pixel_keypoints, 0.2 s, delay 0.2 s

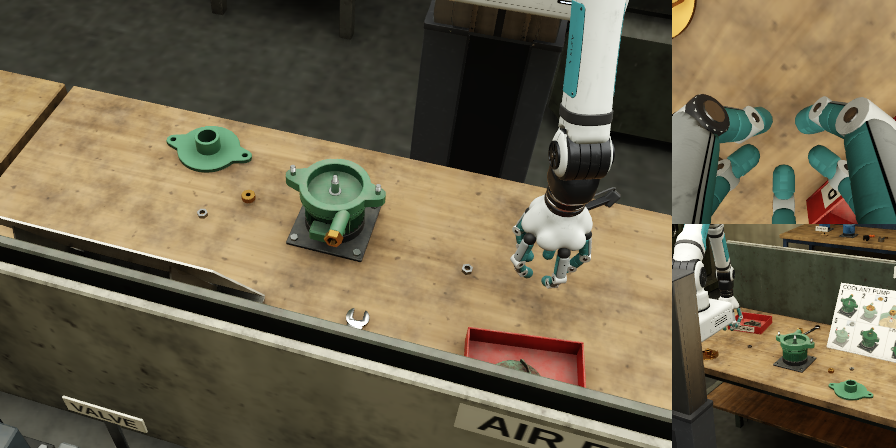R 336 66 1272, -1 65 76, -49 66 -57, 39, tips 0 -28 146, 26 -8 146, 16 23 146, -16 22 147, -26 -9 147. Base. Camera 1090, 1 -65 -76

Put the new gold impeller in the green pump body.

R729417553717475548707506552t500500500i500500500m500500500r500500500l500500500 B500500500
